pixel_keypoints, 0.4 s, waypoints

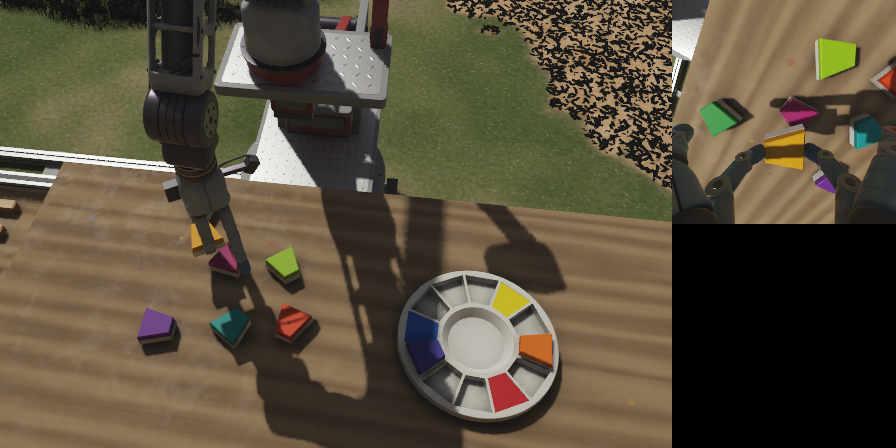R -200 6 964, -1 58 82, 42 74 -52, 126, tips 18 -98 131, 18 104 128, -18 29 148, -18 -29 147. Camera 1716, 0 -58 -82

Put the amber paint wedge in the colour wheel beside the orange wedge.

R421446479403474476457561487t500500501i500500500m500485497r500515496
